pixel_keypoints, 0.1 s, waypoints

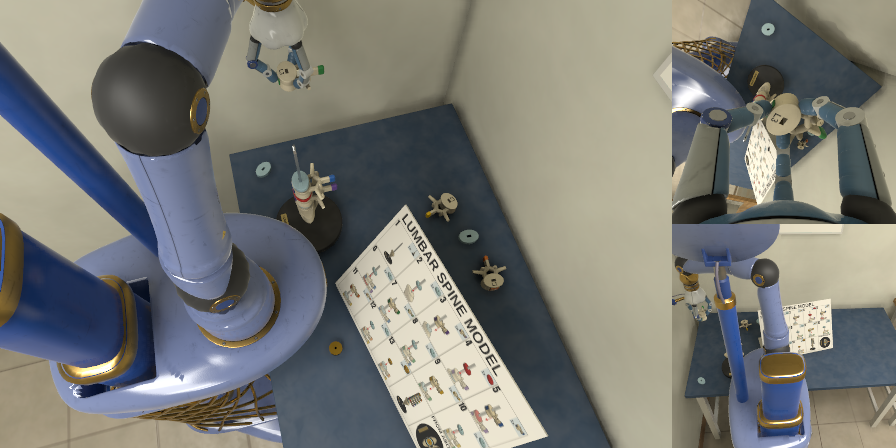R -86 -269 807, 3 42 91, 97 -25 8, 37, tips 0 -24 145, 24 13 146, -25 13 146. Base. Camera 1001, -3 -42 -91

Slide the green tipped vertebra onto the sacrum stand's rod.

R440188499439277500463268499t500505498i490496497m511495496 B500494500
